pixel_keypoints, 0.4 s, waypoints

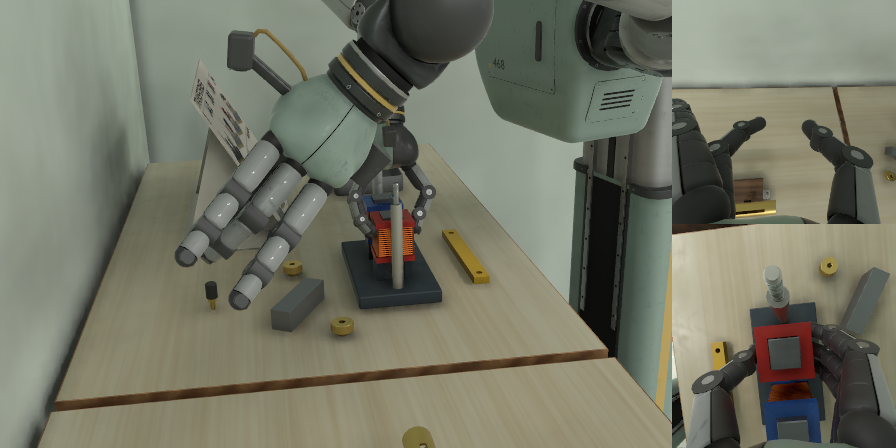R 82 1 1199, 7 99 -8, -100 6 -6, 47, tips 0 -33 144, 23 32 147, 0 32 146, -23 32 146. L -87 5 643, -69 68 25, 0 -35 94, 41, tips 0 30 144, 23 -101 130, 0 -29 146, -23 -102 130. Base. Camera 517, -5 -94 -34

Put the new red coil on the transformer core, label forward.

R549381501576499501533504501t500499500i500500500m500501501r500501500 L494346500394487503384532496t500500500i500499499m500499500r500500500 B500500500
